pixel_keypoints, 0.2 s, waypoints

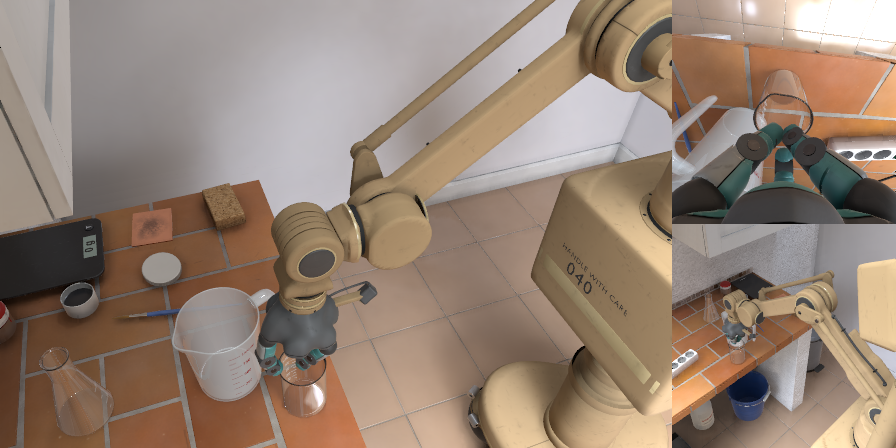R -54 185 794, -9 75 65, -8 65 -76, 15, tips 0 -12 120, 8 5 119, -28 16 124. Camera 801, 0 -73 -69

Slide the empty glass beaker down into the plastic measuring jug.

R465609500463677502458711497t500501499i502501501m494504499
